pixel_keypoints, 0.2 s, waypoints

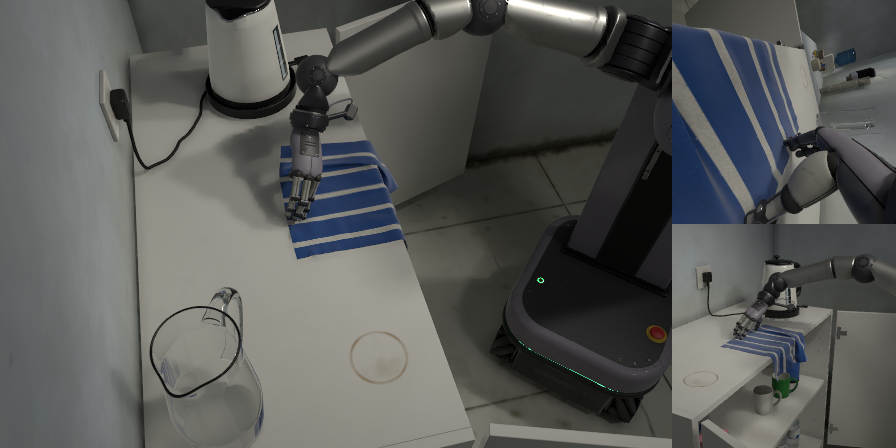R -67 -52 1124, -37 66 66, 18 74 -64, 81, tips 12 -11 103, 17 88 105, 3 92 105, -10 90 102. Camera 1654, -1 -63 -78

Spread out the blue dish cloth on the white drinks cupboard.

R471399519423433498429495497t500499500i500503500m500499500r500500500
